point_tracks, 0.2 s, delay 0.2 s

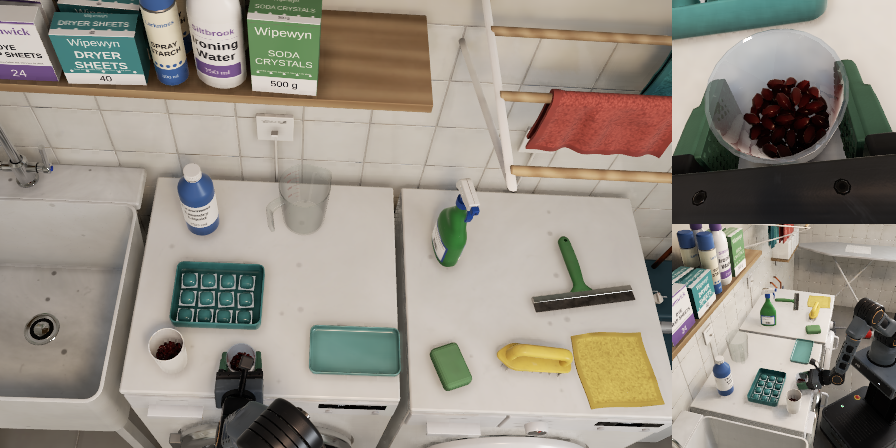R -201 294 1433, -6 -58 81, 100 0 7, 60. Camera 1424, 6 -51 -86
0: (237.4, 405.8, 1.336)
1: (222.0, 360.9, 1.430)
2: (259.5, 360.3, 1.436)

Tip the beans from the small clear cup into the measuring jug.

0: (237.1, 402.2, 1.318)
1: (222.1, 357.0, 1.412)
2: (258.9, 356.4, 1.418)
